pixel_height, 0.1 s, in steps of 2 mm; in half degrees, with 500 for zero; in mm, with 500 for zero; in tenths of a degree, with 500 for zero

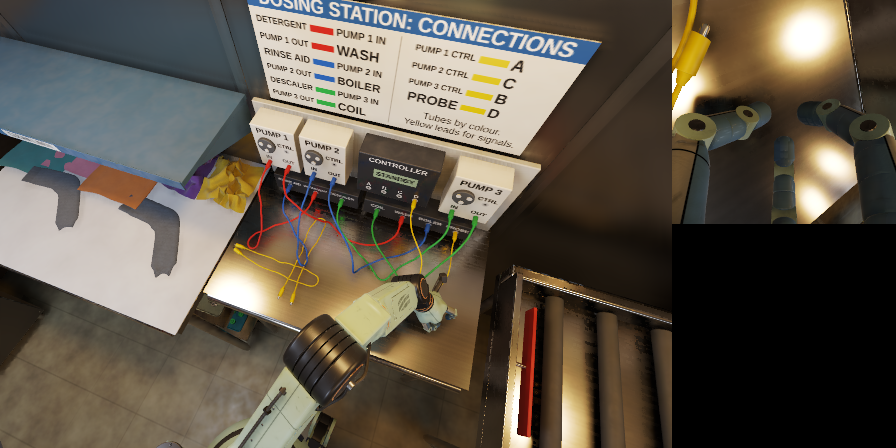R 293 975 214, 52 85 -7, 31 -27 -91, 26, tips 0 -20 147, 18 10 147, -18 11 147. Base. Camera 1909, -2 88 48, 100 2 0

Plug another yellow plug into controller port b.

R438314469497511494501t500499500i500500500m500500500
